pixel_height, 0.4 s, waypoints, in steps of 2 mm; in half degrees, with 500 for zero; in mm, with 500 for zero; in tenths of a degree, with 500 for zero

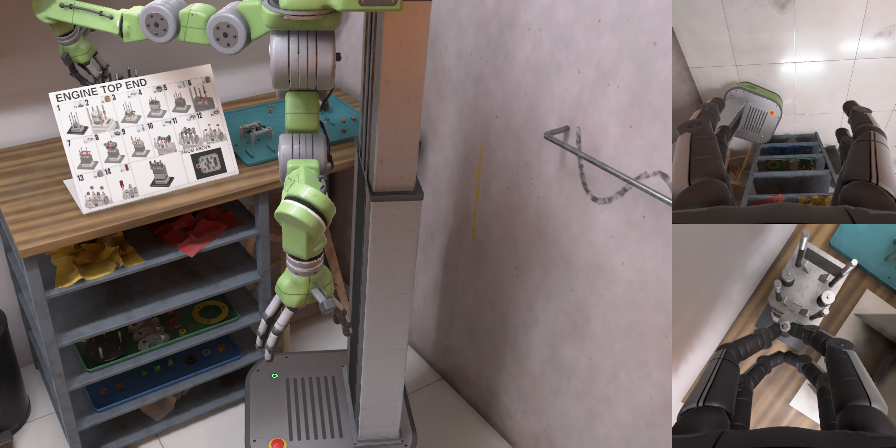R -632 774 1897, 20 91 37, 92 -4 -40, 4, tips 18 -9 146, 18 11 147, -18 6 145, -18 -6 145. L -34 857 972, 0 100 0, -89 0 -46, 126, tips 18 74 147, 18 -74 147, -18 -74 147, -18 74 147. Base. Camera 1782, 1 54 84, 100 -2 0

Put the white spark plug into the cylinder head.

R095079503500500500496t500511495i500484492m500489495r500511495 L304335462500500500500 B500500500
